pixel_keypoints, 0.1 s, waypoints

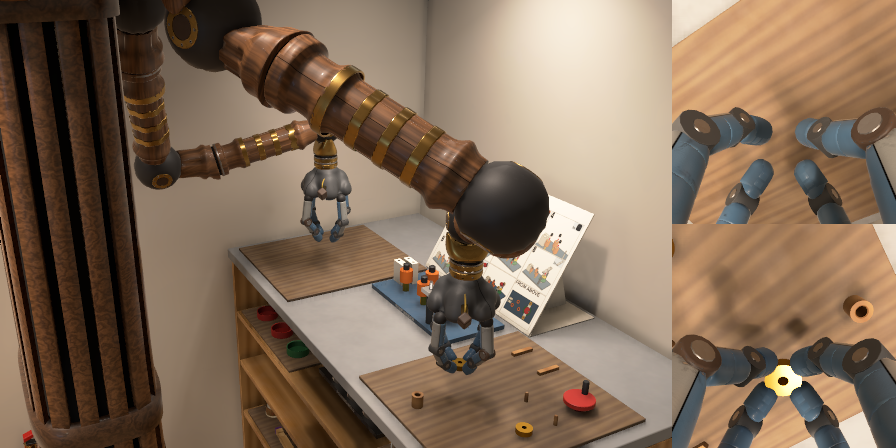R 231 257 1381, 0 93 36, -59 -29 76, 22, tips 0 -21 177, 20 0 177, 0 21 176, -22 0 176. L -25 22 1924, 1 93 36, -75 24 -61, 33, tips 0 26 178, 27 0 179, 0 -26 178, -27 0 179. Base. Camera 826, -1 -93 -36

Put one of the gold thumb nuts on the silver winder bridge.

R632581548634666552623659542t500517490i474499483m500474484r526500484 L489446500482515500497508500t500500500i500500501m499499499r501500500 B500500500
